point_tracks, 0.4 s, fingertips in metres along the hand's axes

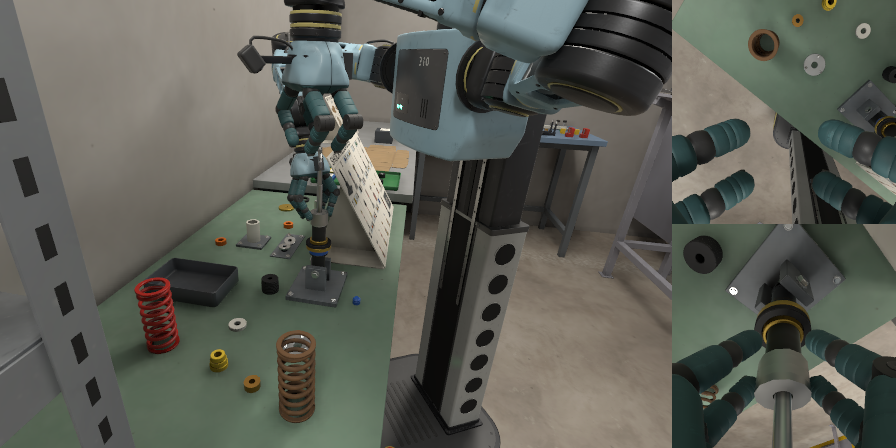R -47 -28 852, 11 98 18, 85 -18 50, 27, tips 19 -22 131, 19 22 131, -19 24 131, -19 -26 132. L -28 -92 491, -3 91 41, -49 -37 79, 37, tips 19 26 111, 19 -26 111, -19 -26 111, -19 26 111. Base. Camera 511, 3 -91 -40
0: (307.8, 157.4, 0.831)
1: (305.1, 212.4, 0.840)
2: (323.2, 208.9, 0.864)
3 thumb: (0.019, -0.022, 0.131)
4 index: (0.019, 0.022, 0.131)
5 middle: (-0.019, 0.024, 0.131)
6 ring: (-0.019, -0.026, 0.132)
10: (314.4, 52.7, 0.442)
11: (304.3, 148.6, 0.513)
12: (323.4, 158.2, 0.469)
13 thumb: (0.019, 0.026, 0.111)
14 index: (0.019, -0.026, 0.111)
15 middle: (-0.019, -0.026, 0.111)
16 ring: (-0.019, 0.026, 0.111)
base: (0.000, 0.000, 0.000)

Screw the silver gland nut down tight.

0: (314.2, 156.7, 0.837)
1: (301.2, 211.1, 0.846)
2: (331.7, 209.0, 0.864)
3 thumb: (0.019, -0.034, 0.131)
4 index: (0.019, 0.034, 0.131)
5 middle: (-0.019, 0.017, 0.127)
6 ring: (-0.019, -0.016, 0.126)
10: (314.0, 53.2, 0.443)
11: (304.0, 149.0, 0.514)
12: (323.1, 158.6, 0.469)
14 index: (0.019, -0.027, 0.111)
15 middle: (-0.019, -0.027, 0.110)
